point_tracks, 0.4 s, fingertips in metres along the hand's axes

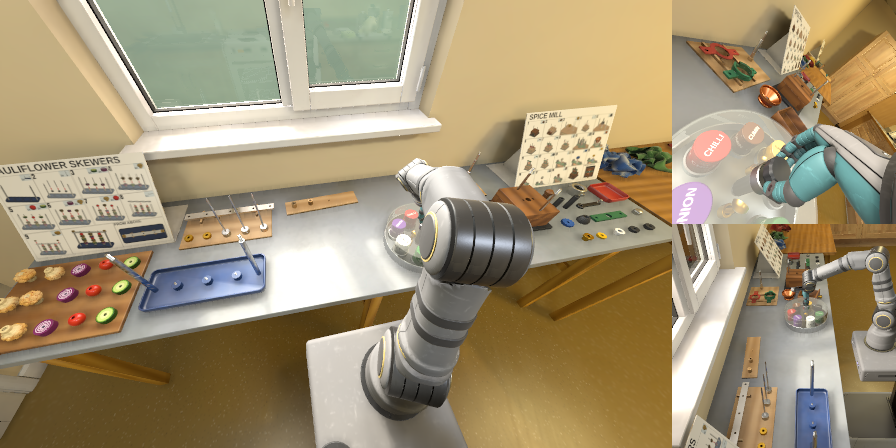R 284 -13 688, -1 65 76, 98 -14 13, 27, tips 13 19 104, 18 59 106, 3 58 105. Base. Camera 635, 0 -66 -75
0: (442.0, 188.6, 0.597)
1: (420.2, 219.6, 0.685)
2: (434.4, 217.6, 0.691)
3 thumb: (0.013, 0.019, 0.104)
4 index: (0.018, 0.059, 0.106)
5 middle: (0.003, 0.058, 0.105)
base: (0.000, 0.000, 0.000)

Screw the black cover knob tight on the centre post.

0: (441.3, 188.3, 0.598)
1: (422.7, 215.8, 0.696)
2: (431.8, 221.5, 0.681)
3 thumb: (0.015, 0.035, 0.100)
4 index: (0.017, 0.045, 0.102)
5 middle: (0.003, 0.052, 0.103)
